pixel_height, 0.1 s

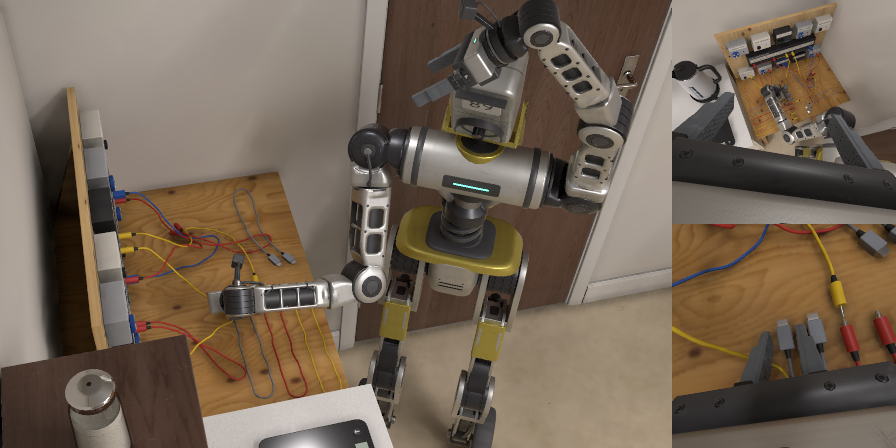R -171 1628 1348, -17 73 66, 97 0 26, 27. L 196 911 1232, -73 67 14, 29 12 95, 110. Base. Camera 1646, 3 71 70, 100 -5 0

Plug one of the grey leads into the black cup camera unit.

R229296018500500500473 B500500500
